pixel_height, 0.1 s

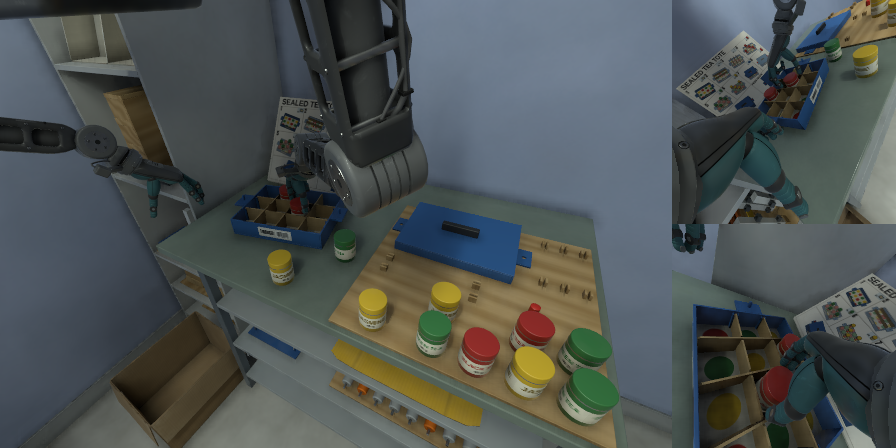R -126 463 748, 0 100 0, -45 0 89, 67, tips 15 6 124, 24 88 126, 6 88 125, -10 40 66. L -437 418 679, 0 100 0, -86 0 -50, 96, tips 15 12 123, 21 -106 124, 4 -106 125, -13 -107 122. Base. Camera 532, -3 59 81, 100 5 0

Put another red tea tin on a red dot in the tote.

R298197084500500500499t500500500i500500500m500501500r500500500 B500500500
